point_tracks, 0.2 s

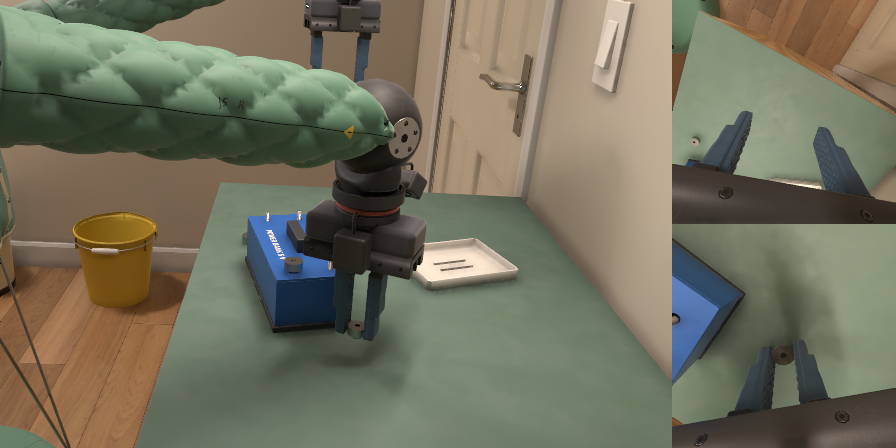R 22 102 745, -6 92 38, 92 20 -33, 20. L 3 -235 1147, -7 92 38, 96 -4 29, 60. Camera 416, 7 -92 -38
0: (365.7, 214.4, 0.700)
1: (338.6, 317.1, 0.752)
2: (374.4, 326.5, 0.738)
10: (342.7, -2.4, 1.102)
11: (360.6, 76.4, 1.158)
12: (312.6, 75.5, 1.135)

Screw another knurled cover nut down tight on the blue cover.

0: (367.4, 203.5, 0.695)
1: (341.6, 309.4, 0.744)
2: (373.9, 314.9, 0.738)
10: (342.7, -2.3, 1.102)
11: (360.7, 76.4, 1.159)
12: (312.6, 75.5, 1.136)
